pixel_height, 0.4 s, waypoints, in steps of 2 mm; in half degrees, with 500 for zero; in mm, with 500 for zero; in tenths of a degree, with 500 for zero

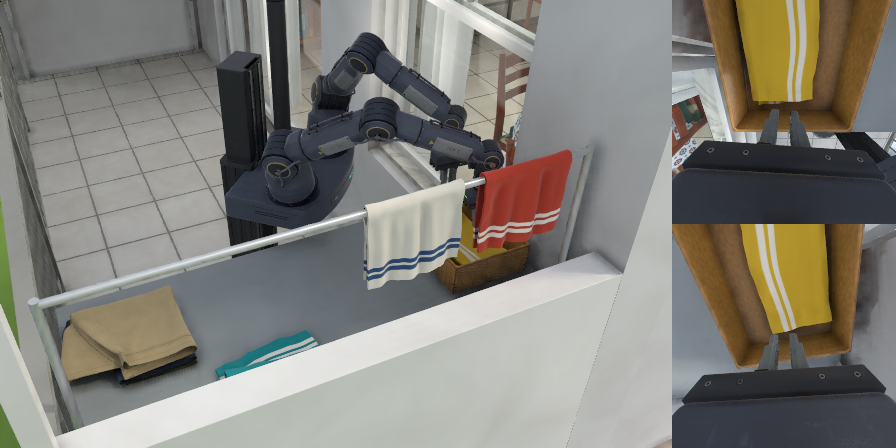R 402 1181 1562, 1 100 0, 94 0 33, 15. L 336 1181 1756, 0 100 -1, -94 0 -34, 15. Base. Camera 2143, 0 60 80, 100 0 0

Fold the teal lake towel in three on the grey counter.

R467216494500518501507 L444174495501518500506 B500500500
